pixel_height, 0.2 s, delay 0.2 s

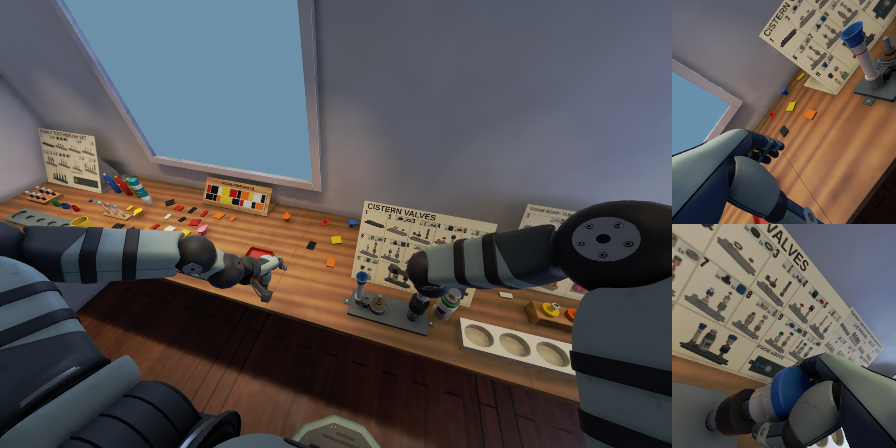R 255 572 319, -1 100 0, 75 1 67, 48, tips 13 9 104, 17 70 105, 3 70 105, -11 70 102. L -175 559 344, 0 100 -1, -36 0 -93, 81, tips 13 10 103, 18 -89 104, 3 -89 105, -11 -90 102. Base. Head 16 44. Camera 751, 0 70 72, 100 0 0

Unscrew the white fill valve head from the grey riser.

R425291178500540499486t500506500i500492500m500492500r500492500 L273280191 B500500500
